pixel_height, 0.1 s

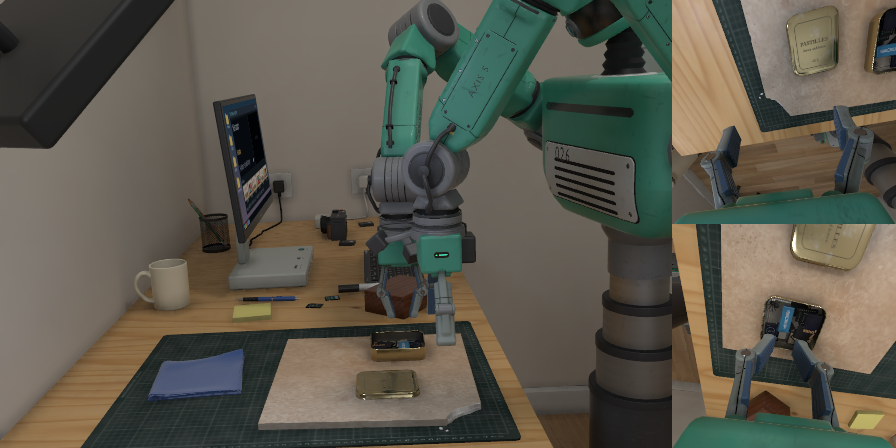R 86 385 1092, -1 100 -1, -100 -1 6, 24. L 120 339 888, 0 100 0, 3 0 100, 103. Base. Camera 469, -1 21 98, 100 6 0

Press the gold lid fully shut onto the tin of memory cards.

R400287109501500499523 L421329120500498500500 B500500500
